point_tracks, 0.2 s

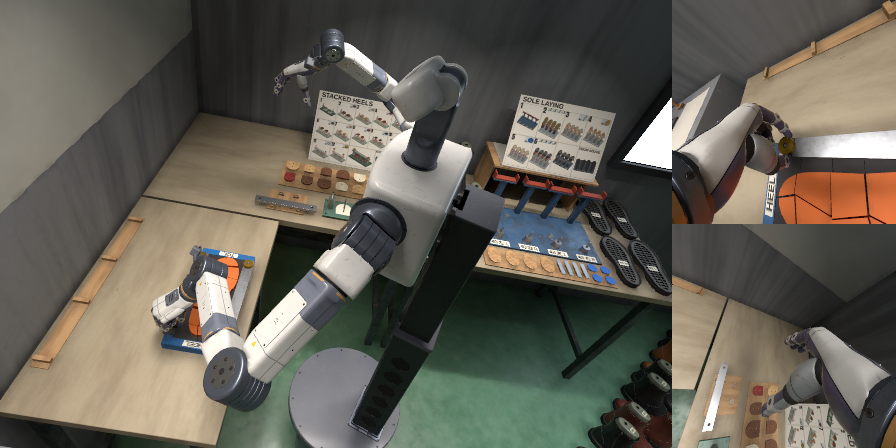R -141 -406 1329, -16 72 68, -89 -41 22, 96, tips 15 -12 123, 21 106 124, 4 106 125, -13 107 122, -28 104 102. L -444 262 1109, -16 72 68, 92 -14 37, 10, tips 6 -29 124, 24 -63 125, 6 -44 69, -10 -41 62, -21 -40 56. Camera 1066, 16 -72 -68
0: (294.9, 60.7, 1.248)
1: (307.0, 103.5, 1.317)
2: (275.9, 91.2, 1.342)
3: (0.015, -0.012, 0.123)
4: (0.021, 0.106, 0.124)
5: (0.004, 0.106, 0.125)
6: (-0.013, 0.107, 0.122)
7: (-0.028, 0.104, 0.102)
10: (165.1, 293.5, 1.028)
11: (176.2, 319.1, 1.115)
12: (164.3, 321.5, 1.104)
13: (0.006, -0.029, 0.124)
14: (0.024, -0.063, 0.125)
15: (0.006, -0.044, 0.069)
16: (-0.010, -0.041, 0.062)
17: (-0.021, -0.040, 0.056)

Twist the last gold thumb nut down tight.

0: (294.9, 60.7, 1.248)
1: (306.9, 103.5, 1.317)
2: (275.8, 91.2, 1.342)
10: (165.0, 293.7, 1.028)
11: (174.1, 319.6, 1.113)
12: (166.1, 321.3, 1.105)
13: (0.006, -0.044, 0.122)
14: (0.024, -0.050, 0.122)
16: (-0.010, -0.041, 0.061)
17: (-0.022, -0.040, 0.056)
